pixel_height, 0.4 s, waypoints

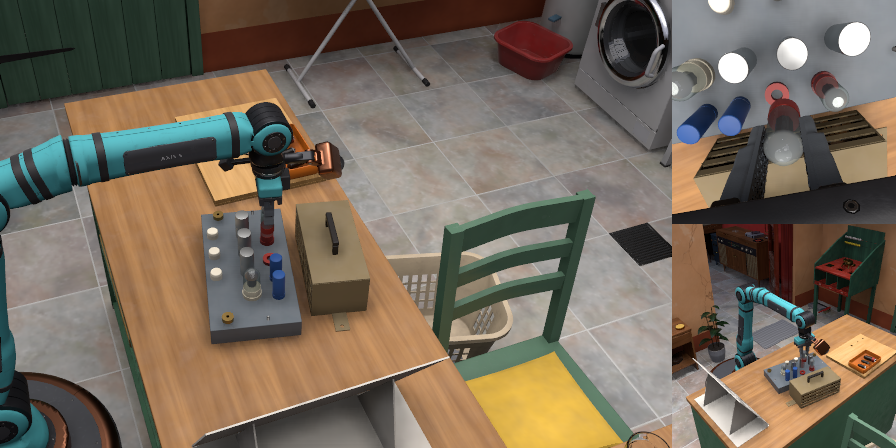R -86 1131 1258, 0 100 1, -18 -1 98, 26. Base. Camera 1312, 4 67 74, 100 -5 0

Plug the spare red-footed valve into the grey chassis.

R270232134499500499489 B500500500
